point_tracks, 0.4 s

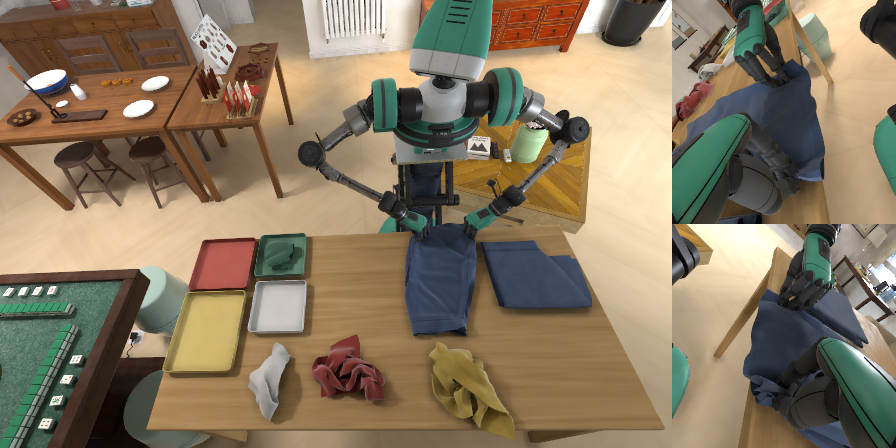R 332 37 1315, 21 63 75, 94 8 -33, 1, tips 14 39 124, 21 53 126, 4 57 124, -13 49 122, -28 50 109. L 527 30 1300, -3 64 77, 97 -18 18, 0, tips 16 -31 123, 21 -43 123, 6 -42 123, -13 -47 122, -28 -49 109. Base. Camera 1108, -9 -61 -79
0: (416.2, 212.9, 1.225)
1: (414.4, 232.0, 1.318)
2: (419.6, 232.4, 1.312)
3: (0.014, 0.039, 0.124)
4: (0.021, 0.053, 0.126)
5: (0.004, 0.057, 0.124)
6: (-0.013, 0.049, 0.122)
7: (-0.028, 0.050, 0.109)
10: (477.2, 210.5, 1.208)
11: (468.6, 230.0, 1.302)
12: (464.1, 230.9, 1.299)
13: (0.016, -0.031, 0.123)
14: (0.021, -0.043, 0.123)
15: (0.006, -0.042, 0.123)
16: (-0.013, -0.047, 0.122)
17: (-0.028, -0.049, 0.109)
base: (0.000, 0.000, 0.000)

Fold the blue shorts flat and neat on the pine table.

0: (417.0, 213.7, 1.227)
1: (415.1, 232.6, 1.320)
2: (420.1, 233.1, 1.314)
3: (0.020, 0.071, 0.107)
4: (0.019, 0.030, 0.116)
5: (0.004, 0.049, 0.121)
6: (-0.012, 0.047, 0.122)
10: (476.5, 211.2, 1.209)
11: (467.9, 230.5, 1.304)
12: (463.4, 231.4, 1.300)
13: (0.019, -0.062, 0.109)
14: (0.018, -0.029, 0.115)
15: (0.005, -0.037, 0.120)
